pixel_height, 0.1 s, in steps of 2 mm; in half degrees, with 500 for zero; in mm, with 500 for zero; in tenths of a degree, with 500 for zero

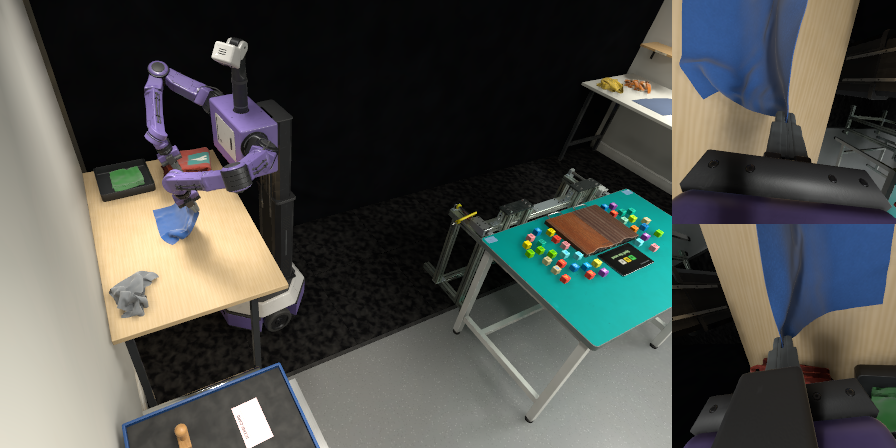R -629 1245 1745, 36 93 4, -84 34 -43, 2. L -501 1246 1496, 18 91 37, 84 -34 43, 2. Base. Camera 2219, 5 65 76, 100 -8 0

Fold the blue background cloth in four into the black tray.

R184175475503500493499 L200211474503500494498
